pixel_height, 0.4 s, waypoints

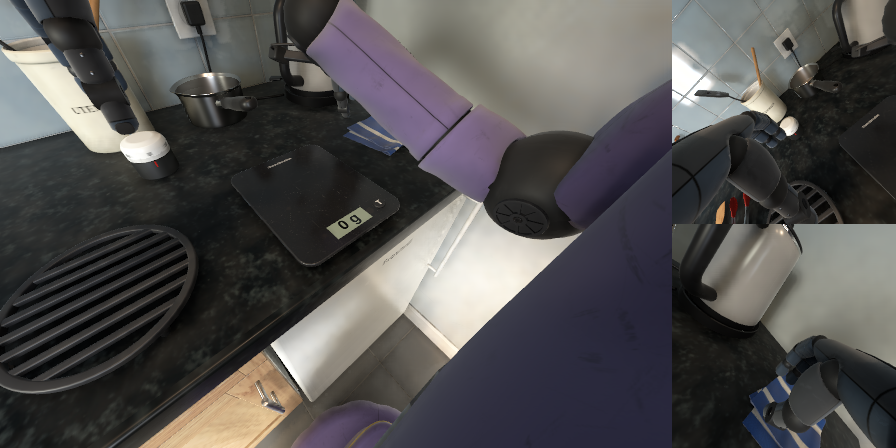R 31 185 482, 13 96 25, 46 -28 84, 36, tips 17 15 106, 26 66 107, 7 66 107. L -179 71 201, 0 100 0, 64 0 -77, 83, tips 17 11 104, 26 -92 107, 7 -92 107. Head -40 48. Camera 248, 0 74 67, 100 0 0

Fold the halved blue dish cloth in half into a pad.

R349105055494484502505t500497500i500502500m500502500 L107093177500500500500
